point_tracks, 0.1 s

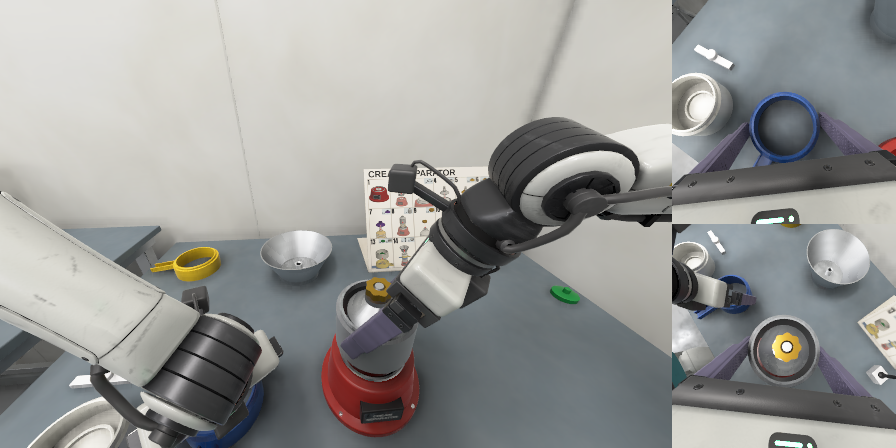R 59 133 330, -37 66 66, 60 -37 71, 115. L -179 271 353, -32 63 71, 73 -31 61, 128. Base. Camera 1208, 0 -89 -46
0: (426.4, 271.3, 0.251)
1: (349.2, 348.7, 0.282)
2: (393.8, 287.3, 0.378)
10: (217.3, 386.8, 0.268)
11: (264.9, 363.0, 0.397)
12: (165.6, 437.4, 0.308)
base: (0.000, 0.000, 0.000)

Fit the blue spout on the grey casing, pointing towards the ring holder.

0: (424.0, 280.7, 0.258)
1: (350.2, 353.7, 0.291)
2: (392.0, 294.5, 0.382)
10: (216.7, 387.2, 0.267)
11: (259.9, 366.7, 0.392)
12: (173.0, 432.0, 0.313)
